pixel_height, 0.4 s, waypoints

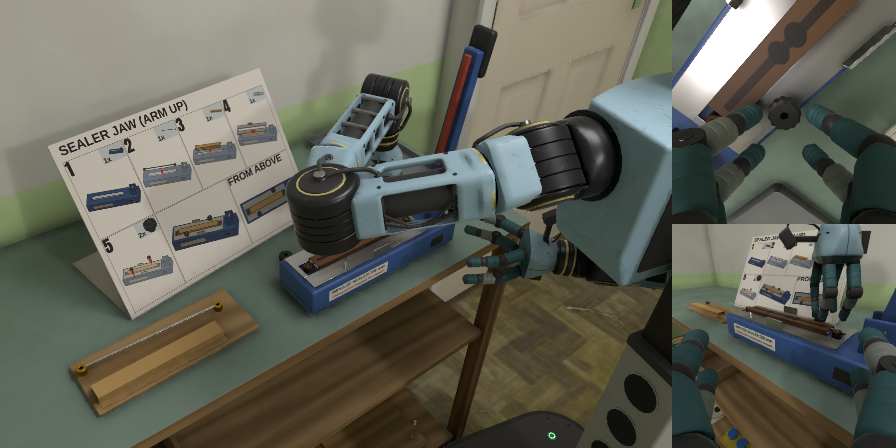R 259 665 803, -98 2 18, 18 -1 98, 112, tips 19 -66 131, 19 66 131, -19 66 131, -19 -66 131. L 97 672 919, 0 100 0, -99 0 12, 32, tips 19 24 131, 19 -24 131, -19 -24 131, -19 24 131. Base. Camera 757, 2 62 79, 100 -4 0

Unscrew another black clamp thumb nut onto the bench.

R472245093t500500500i500500500m500500500r500500500 L380207085500589500501i500500500m500500500r500500500 B500500500
